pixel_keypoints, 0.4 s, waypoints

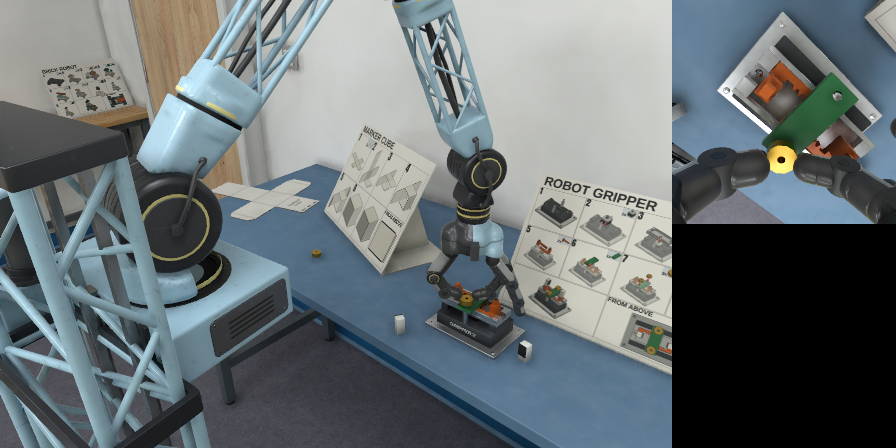R 261 145 1071, 6 90 44, 99 1 -14, 17, tips 0 -23 159, 30 95 176, 0 17 161, -30 94 176. Base. Camera 717, -6 -89 -44

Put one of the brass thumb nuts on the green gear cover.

R632529501625604506633612495t500511494i500501500m500482490r500500500 B500500500
